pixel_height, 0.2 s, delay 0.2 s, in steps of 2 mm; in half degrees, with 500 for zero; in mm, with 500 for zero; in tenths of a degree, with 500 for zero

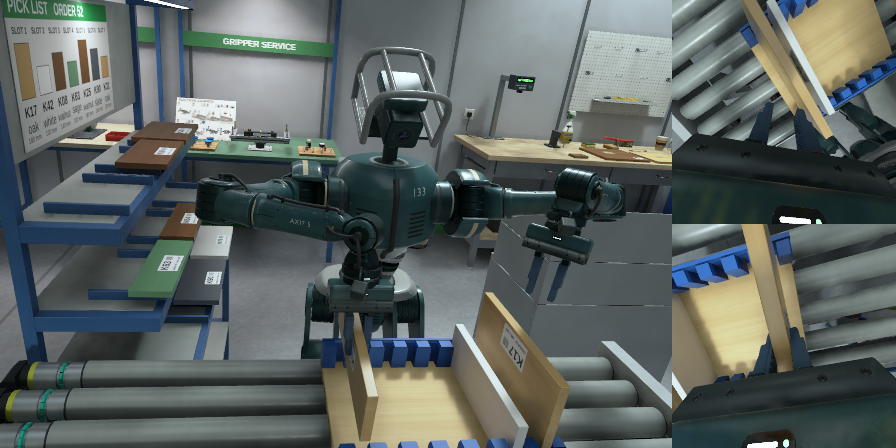R 80 512 707, 3 98 -19, -99 0 -12, 18. L 431 422 801, -18 96 -23, -78 0 62, 30. Base. Camera 1580, 3 37 93, 100 -8 0

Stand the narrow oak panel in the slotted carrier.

R354359521499500500490 L540290579 B500500500
